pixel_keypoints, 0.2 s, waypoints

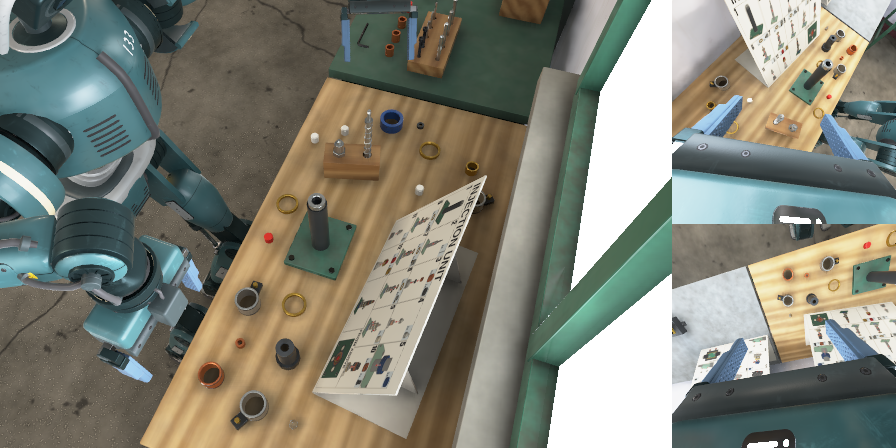R -202 122 633, 2 51 86, 36 -80 47, 110. L 82 -322 1006, 3 96 29, -100 4 -4, 110. Base. Camera 1032, -2 -51 -86

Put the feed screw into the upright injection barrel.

R296588500 L540144511508244523573240519 B500500500
